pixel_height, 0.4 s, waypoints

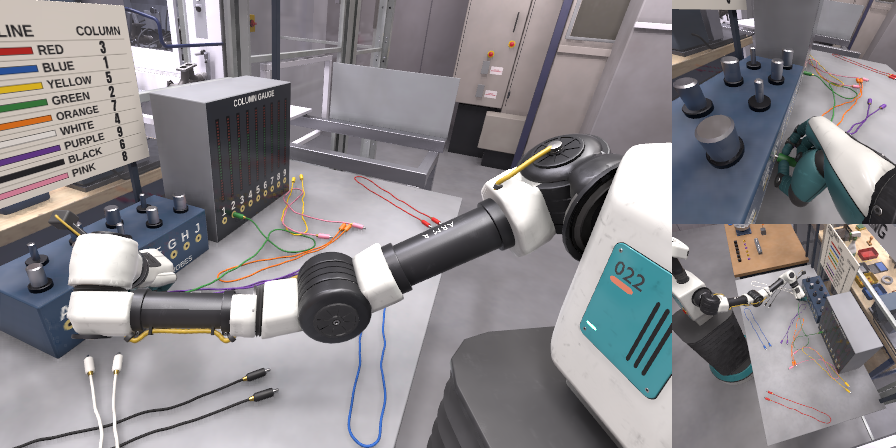R -338 473 553, -44 88 20, 41 0 91, 1, tips 16 35 106, 18 57 109, 7 45 62, -10 43 56, -22 42 51. Base. Camera 515, 4 48 87, 100 -8 0

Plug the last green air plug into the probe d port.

R136290042500500500510t501494501i499509499m500498507r501497503l501497503 B500500500
